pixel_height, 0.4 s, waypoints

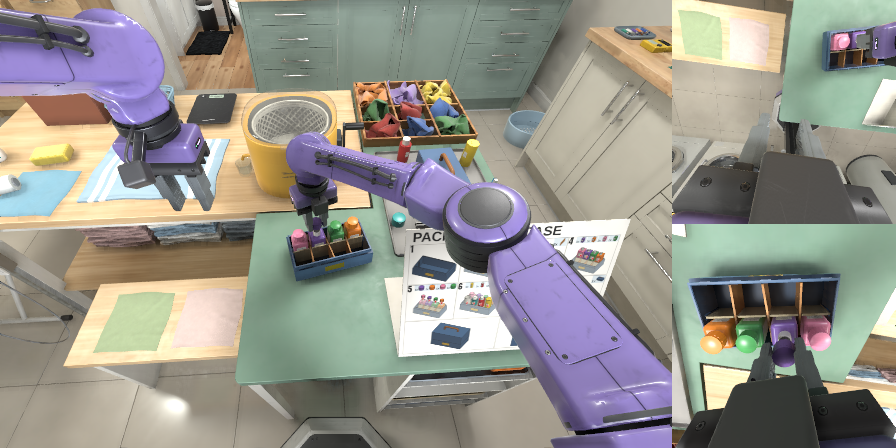R -49 581 459, 0 100 0, -91 0 -42, 26. L -226 352 323, 0 100 0, 100 0 0, 35. Base. Head 0 52. Camera 702, 0 79 62, 100 0 0

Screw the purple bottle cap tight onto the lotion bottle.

R315223115500500500474 L191199351 B500500500 E500500
